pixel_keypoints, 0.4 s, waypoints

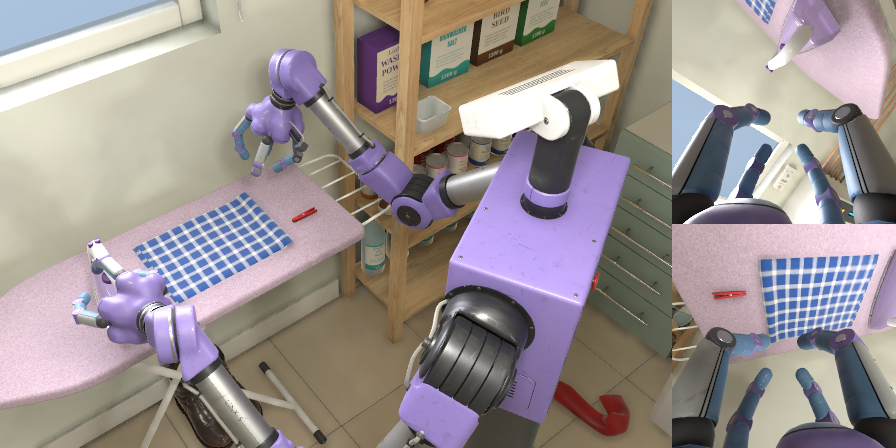R -177 -153 1693, -32 65 69, -93 -37 -8, 60, tips 0 -40 179, 39 0 179, 0 40 179, -40 0 179. L -427 120 1317, -66 -20 73, 19 89 42, 60, tips 0 40 179, 40 0 179, 0 -40 179, -40 0 179. Camera 1255, -2 -72 -69

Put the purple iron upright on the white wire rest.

R439347500441412500410394500t500500500i500500500m500500500r500500500 L259579527260588536227544535t500500500i500500500m500500500r500500501
